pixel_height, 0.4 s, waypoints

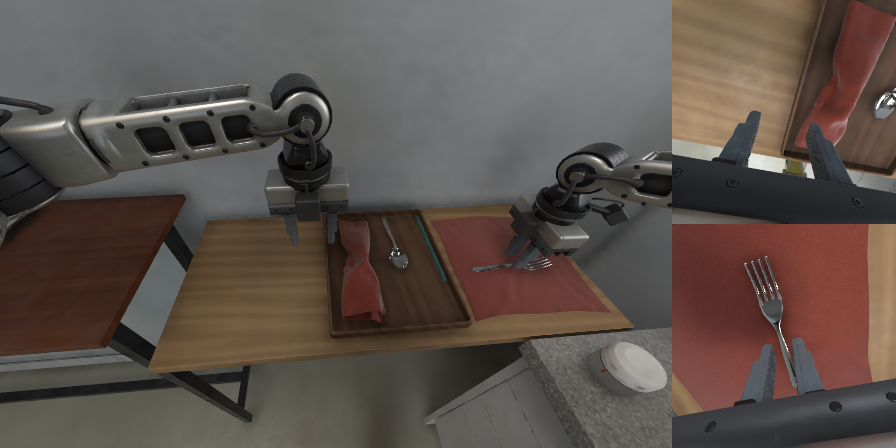R 366 404 310, 0 100 0, 5 0 -100, 20. L -40 314 286, 0 100 0, 100 0 8, 50. Base. Head -5 45. Camera 445, 0 71 71, 100 0 0

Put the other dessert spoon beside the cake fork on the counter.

R499240077500532501500 L312235130 B500500500
